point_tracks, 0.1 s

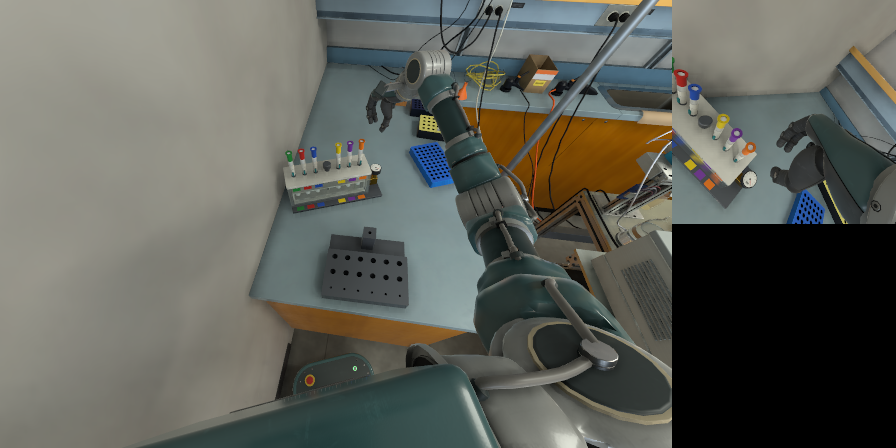R 125 -300 722, -2 51 86, -48 -76 43, 30, tips 15 24 124, 24 69 125, 7 69 125, -10 41 66, -22 40 59. Base. Head -13 58. Camera 736, 0 -53 -85
0: (385.0, 81.6, 0.619)
1: (381.6, 127.1, 0.711)
2: (372.3, 117.4, 0.733)
3: (0.015, 0.024, 0.124)
4: (0.024, 0.069, 0.125)
5: (0.007, 0.069, 0.125)
6: (-0.010, 0.041, 0.066)
7: (-0.022, 0.040, 0.059)
base: (0.000, 0.000, 0.000)
head: (-0.221, 1.012)

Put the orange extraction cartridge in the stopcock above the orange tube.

0: (399.4, 73.6, 0.611)
1: (394.0, 120.7, 0.703)
2: (384.3, 111.1, 0.725)
7: (-0.021, 0.039, 0.060)
head: (-0.222, 1.012)
